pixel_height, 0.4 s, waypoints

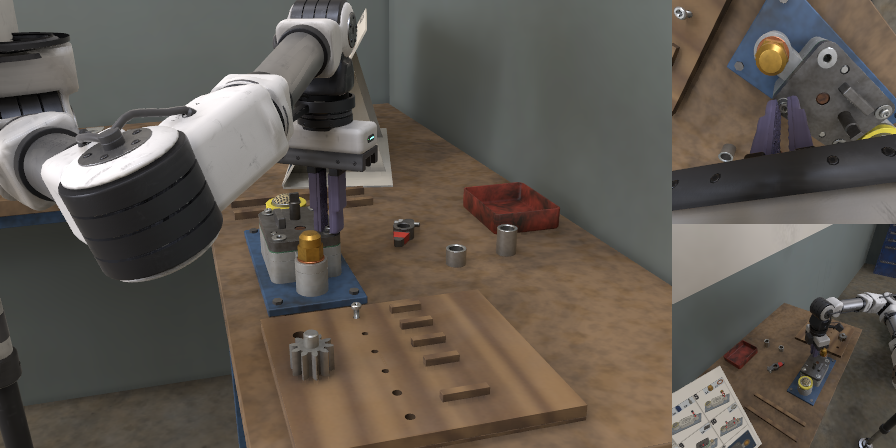R -19 304 799, 0 100 0, -91 0 42, 10. Base. Camera 383, -1 36 93, 100 3 0

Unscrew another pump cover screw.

R328221078500501500515 B500500500
